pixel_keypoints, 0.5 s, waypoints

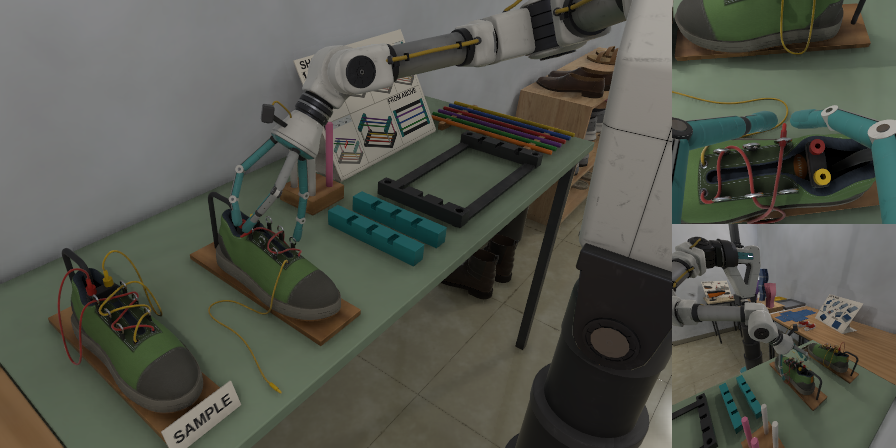R -148 0 885, -51 86 4, -31 -23 92, 90, tips 0 -13 199, 11 6 200, -111 64 184. Camera 1419, 1 -84 -54

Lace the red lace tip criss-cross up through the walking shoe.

R446422504413527513407502509t500500500i500500500m500500500
